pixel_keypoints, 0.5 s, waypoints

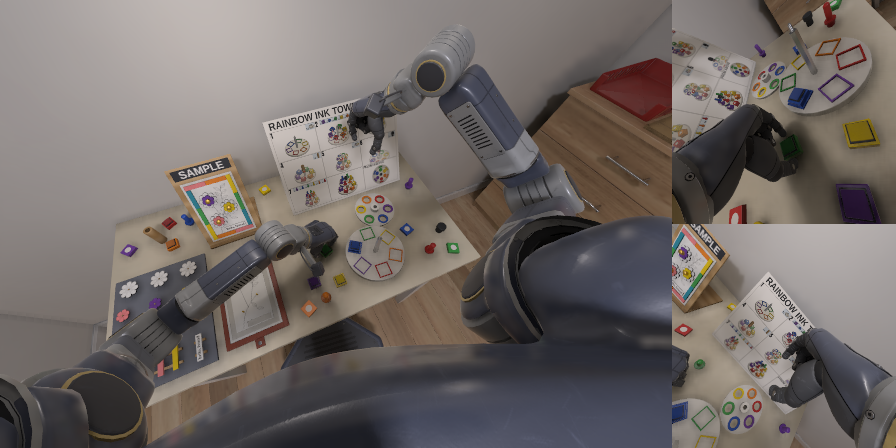R 67 -196 539, 0 50 87, -64 -67 38, 31, tips 15 15 124, 15 79 125, 6 44 74, -10 40 66, -22 39 60. L -34 76 695, 2 49 87, -72 61 -33, 24, tips 15 -19 124, 15 -74 125, 6 -43 74, -10 -41 66, -22 -40 59. Base. Head -15 60. Camera 661, 0 -50 -87

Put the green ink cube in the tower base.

R533303500533385502520370498t500500500i500500500m500500499r500500499l500500500 L485510507484542508492531503t500492500i500507500m500499499r500500499l500500499 B499500500 E500500
